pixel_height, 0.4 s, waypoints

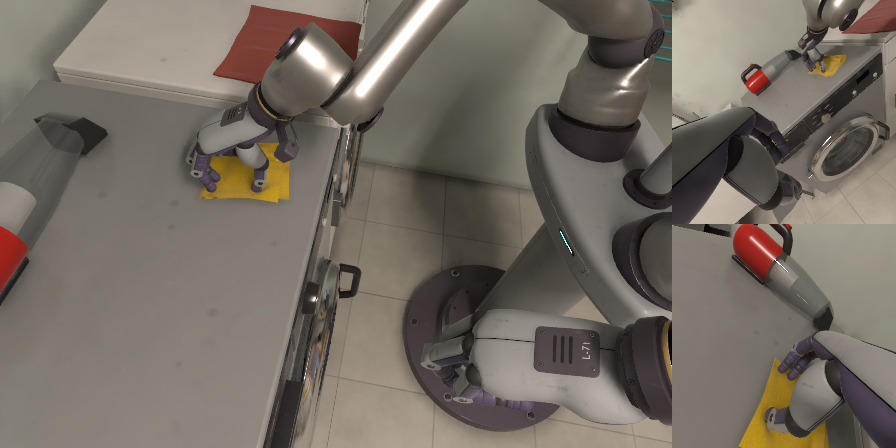R -129 556 447, 1 100 0, -100 1 9, 52, tips 17 19 136, 26 88 138, 6 87 137, -11 31 89. L 164 426 119, 0 100 0, 96 0 -29, 40, tips 17 -23 137, 25 -80 138, 6 -80 138, -11 -31 88. Camera 574, 4 83 56, 100 -5 0

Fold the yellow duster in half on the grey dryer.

R239184014500500500526t500484500i501510500m500511501r500500500 L484375147499499499501t500501499i500500500m500500500r500500500
